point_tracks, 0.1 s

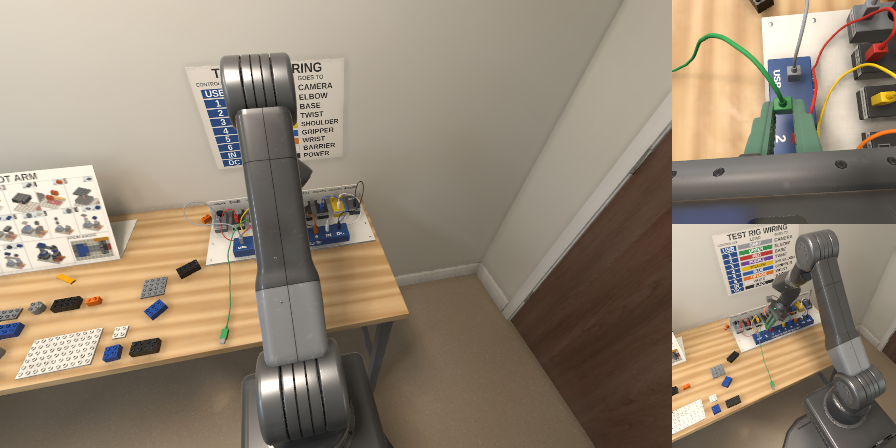R -243 11 913, -60 65 47, -20 -69 70, 16. Base. Head -12 44. Camera 755, 0 -72 -70
0: (275.8, 199.9, 0.856)
1: (256.4, 230.7, 0.900)
2: (256.2, 222.6, 0.925)
base: (0.000, 0.000, 0.000)
head: (-0.209, 0.769)

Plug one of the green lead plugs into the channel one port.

0: (275.1, 203.4, 0.882)
1: (255.1, 231.1, 0.930)
2: (255.1, 226.7, 0.944)
head: (-0.207, 0.767)
